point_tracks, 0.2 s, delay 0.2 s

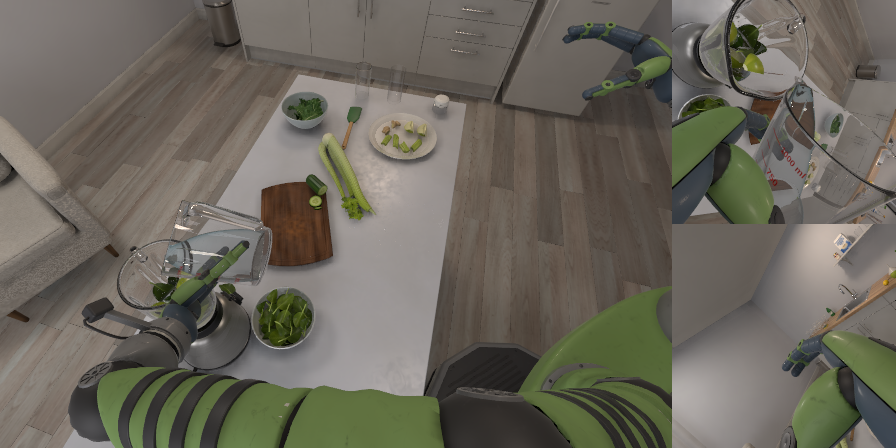R 413 -270 583, -99 -3 16, 9 -91 40, 118, tips 15 -28 141, 23 110 144, 6 110 144. L -167 48 567, 57 -69 45, 42 -23 -88, 102, tips 13 9 145, 24 -107 143, 6 -108 143. Camera 956, -1 -57 -82
0: (662.3, 58.9, 0.564)
1: (589.4, 93.3, 0.555)
2: (573.4, 33.6, 0.611)
3: (0.015, -0.028, 0.141)
4: (0.023, 0.110, 0.144)
5: (0.006, 0.110, 0.144)
10: (175.9, 311.2, 0.513)
11: (239.3, 245.8, 0.513)
12: (227.5, 257.4, 0.621)
13: (0.013, 0.009, 0.145)
14: (0.024, -0.107, 0.143)
15: (0.006, -0.108, 0.143)

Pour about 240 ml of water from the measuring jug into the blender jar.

0: (662.2, 59.0, 0.564)
1: (589.2, 93.3, 0.555)
2: (573.4, 33.6, 0.611)
10: (175.7, 311.5, 0.516)
11: (235.3, 245.7, 0.518)
12: (228.4, 256.2, 0.614)
13: (0.015, -0.015, 0.146)
14: (0.022, -0.085, 0.145)
15: (0.006, -0.095, 0.144)
